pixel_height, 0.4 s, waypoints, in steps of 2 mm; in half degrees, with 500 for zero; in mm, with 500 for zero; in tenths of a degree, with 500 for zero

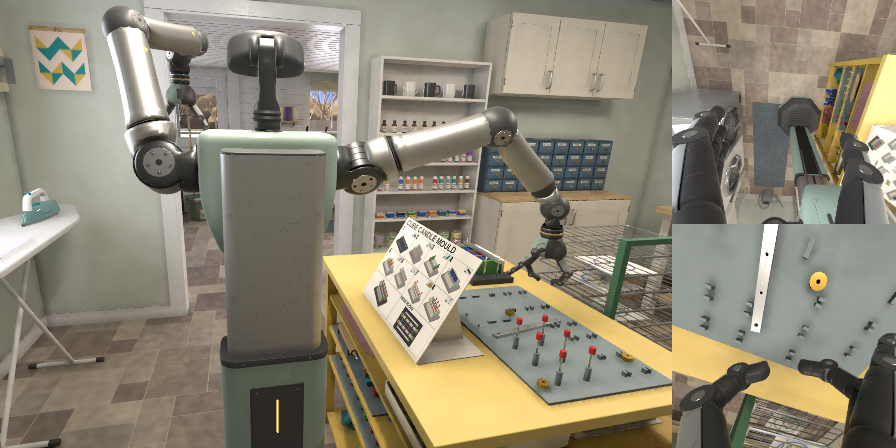R 650 476 1130, 5 100 1, -66 3 75, 28, tips 0 -24 129, 23 101 130, 0 22 131, -23 102 129. L -495 69 1339, 0 100 0, 97 0 23, 126, tips 0 76 145, 23 -74 147, 0 -74 147, -23 -74 147. Base. Camera 1432, 1 26 96, 100 -3 0

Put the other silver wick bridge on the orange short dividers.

R543284476496413501500t500500500i500501499m500500500r500500500 L183131681 B500500500
